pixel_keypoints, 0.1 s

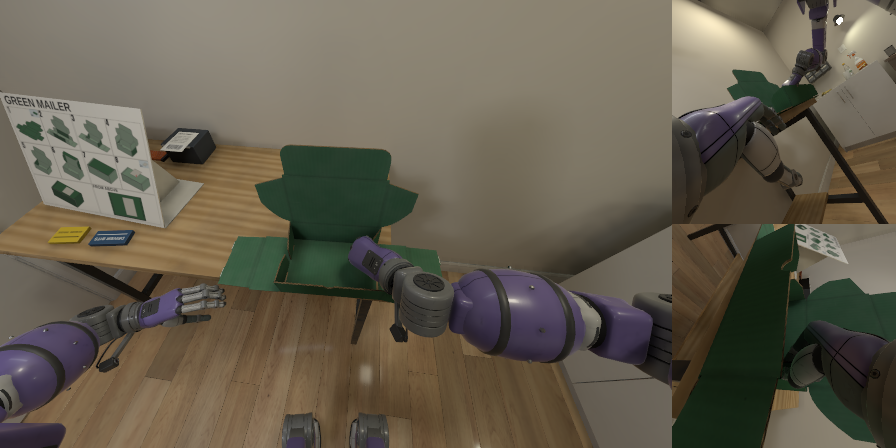R 83 67 537, 26 -8 96, -88 -43 21, 0, tips 11 47 121, 16 57 127, 7 45 63, -10 43 56. L -306 213 554, 71 24 66, -64 62 46, 74, tips 15 -2 124, 21 -92 126, 4 -91 125, -13 -92 122. Base. Head 0 52. Camera 1308, 0 -62 -79

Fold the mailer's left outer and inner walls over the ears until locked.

R526568494537549495529543496t508533480i511452469m500500500r500500500 L323623513374636511390611501t500500500i500500500m500500500r500500500 B500500500
